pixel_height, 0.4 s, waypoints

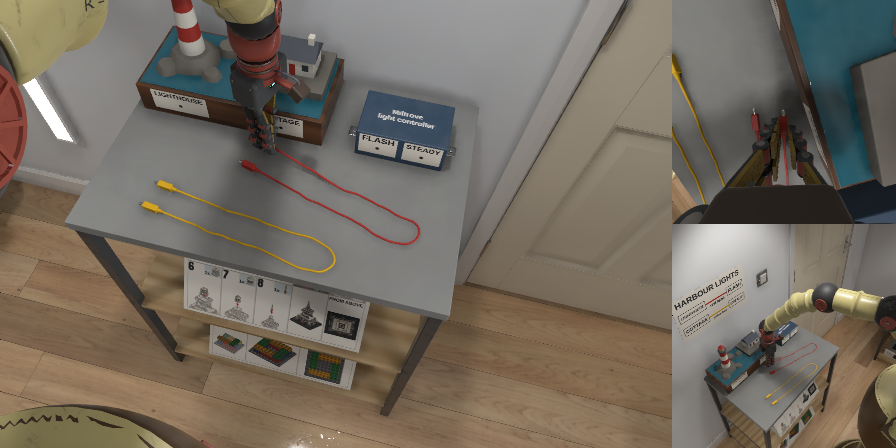R -103 747 640, 0 100 1, 52 0 85, 11. Base. Camera 789, 3 85 52, 100 -3 0

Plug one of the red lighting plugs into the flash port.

R266134053500500500489 B500500500
